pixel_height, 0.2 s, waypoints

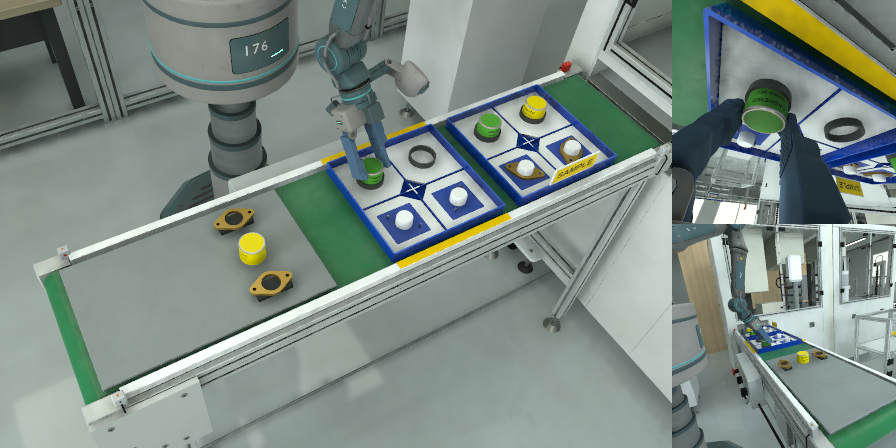R 136 982 951, 38 86 -35, 74 -6 67, 48. Camera 1030, 3 78 62, 100 -4 0

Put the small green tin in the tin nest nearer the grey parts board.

R380162046500500500487
